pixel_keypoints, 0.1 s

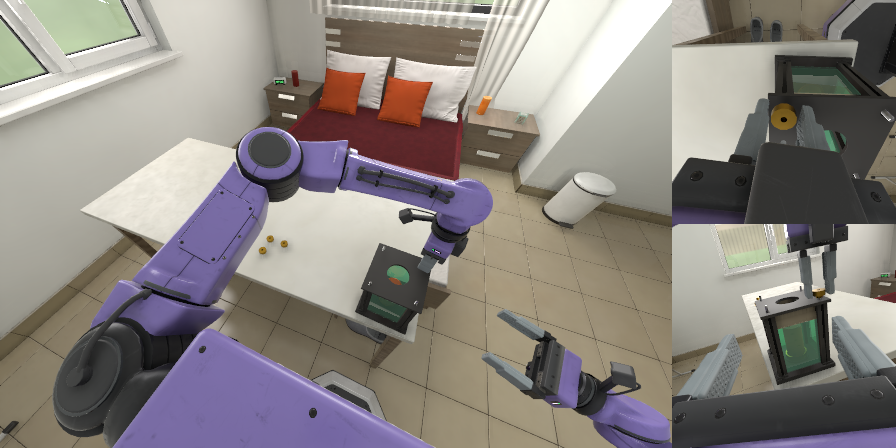R 330 227 461, -77 -51 37, 63 -60 49, 94. L 228 91 568, 0 63 78, -55 65 -53, 32. Base. Camera 689, 0 -63 -77

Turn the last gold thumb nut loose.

L608510500586563503593544496 B500500500
